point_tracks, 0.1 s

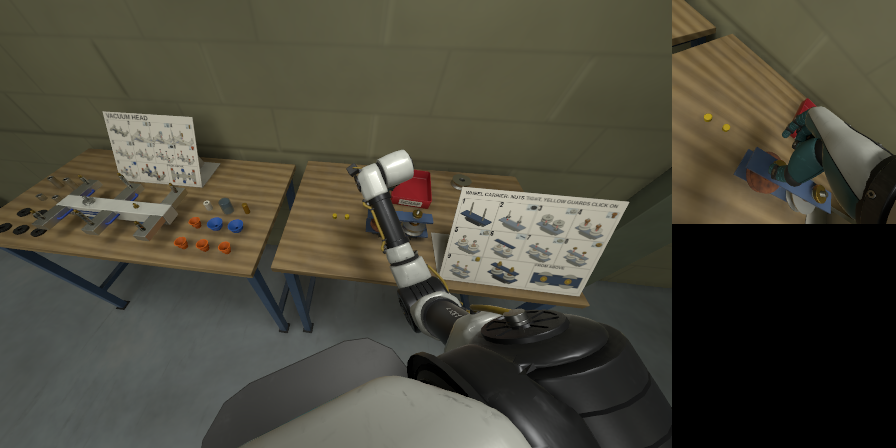R 137 -88 762, 0 64 77, 11 -76 64, 30, tips 15 16 124, 15 78 125, 7 43 74, -10 40 66, -21 39 59. Base. Head -22 50. Camera 692, 0 -64 -77
0: (382.0, 166.6, 0.670)
1: (376.5, 201.9, 0.746)
2: (376.3, 191.5, 0.778)
3: (0.015, 0.016, 0.124)
4: (0.015, 0.078, 0.125)
5: (0.007, 0.043, 0.074)
6: (-0.010, 0.040, 0.066)
7: (-0.021, 0.039, 0.059)
base: (0.000, 0.000, 0.000)
head: (-0.384, 0.872)

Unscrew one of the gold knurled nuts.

0: (389.5, 169.0, 0.662)
1: (383.2, 204.5, 0.738)
2: (382.7, 193.9, 0.770)
5: (0.007, 0.044, 0.073)
